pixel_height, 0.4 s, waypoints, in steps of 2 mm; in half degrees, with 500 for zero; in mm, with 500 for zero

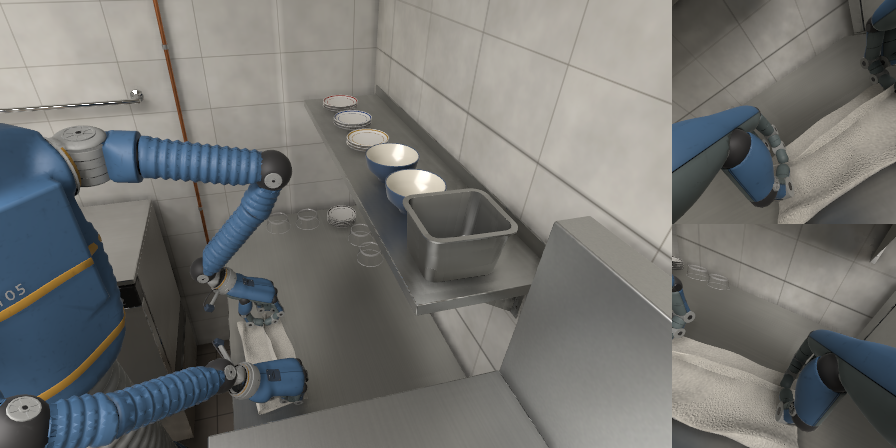R -145 1136 739, 2 98 22, 96 -9 28, 0, tips 28 60 176, 34 83 177, 11 72 101, -18 69 90. L -247 1137 1006, 7 100 3, -96 8 -28, 0, tips 30 -60 176, 37 -85 178, 11 -72 101, -18 -69 90. Camera 2003, 0 58 82, 100 0 0

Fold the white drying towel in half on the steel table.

R286390433499500500513t501486501i497521502m500498517r500496516 L264322433500500500514t499514501i494482501m500501515r500504516
